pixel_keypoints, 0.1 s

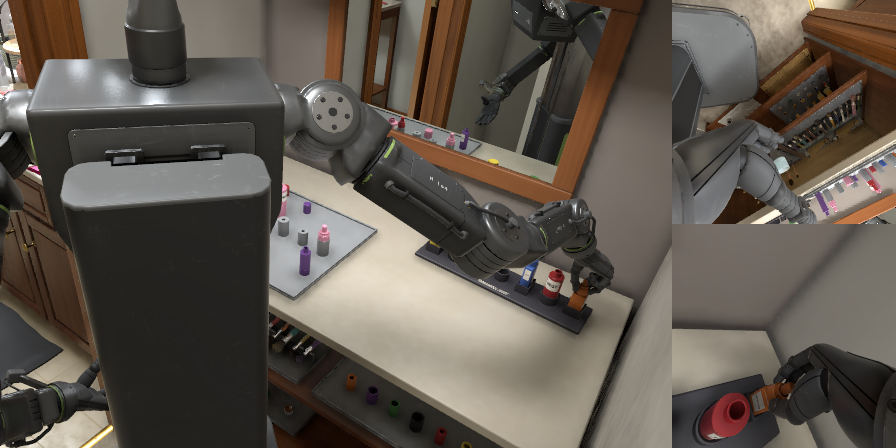R 518 133 1166, -8 82 56, 100 7 3, 15, tips 12 25 104, 21 52 105, 5 53 105, -8 34 50, -18 33 44. L -390 254 1017, 54 -61 58, -15 -75 -65, 81, tips 13 10 103, 18 -89 104, 3 -90 105, -11 -90 102, -24 -88 86. Base. Camera 1621, 8 -83 -56

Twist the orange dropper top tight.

R764523501740591502750595498t504519494i498490496m500491496r500500499l500501499 L234785500i500500500 B500500500
